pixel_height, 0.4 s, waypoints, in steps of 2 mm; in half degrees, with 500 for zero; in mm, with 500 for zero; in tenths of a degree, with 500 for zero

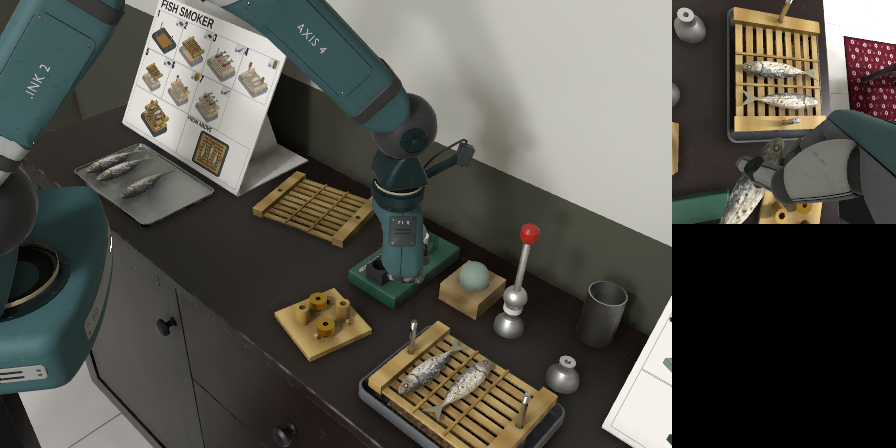R 91 604 719, -3 80 60, 1 60 -80, 0, tips 52 42 119, 20 50 122, 5 40 64. Base. Camera 1597, 0 60 80, 100 -1 0

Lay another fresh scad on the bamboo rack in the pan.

R420288496499541500500t491506501i500497499m500500500 B500500501
